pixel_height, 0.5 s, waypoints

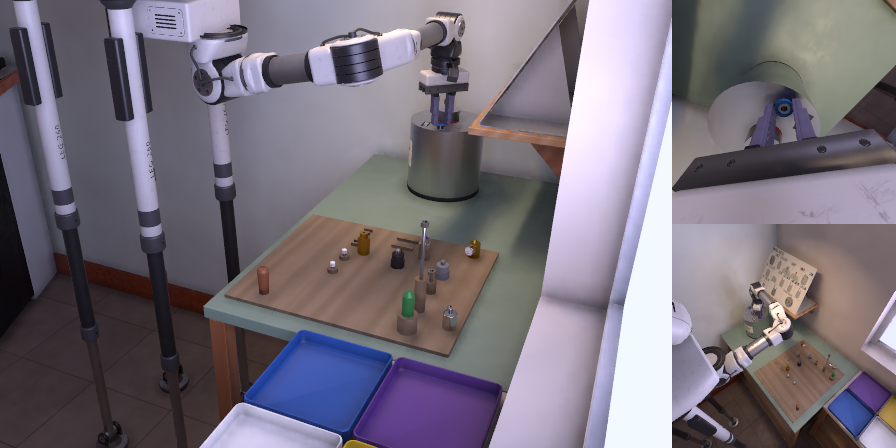R 260 528 1602, 0 100 0, -96 0 -30, 24. Base. Camera 741, 0 46 89, 100 0 0

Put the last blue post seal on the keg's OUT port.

R440122204500500500488 B500500500
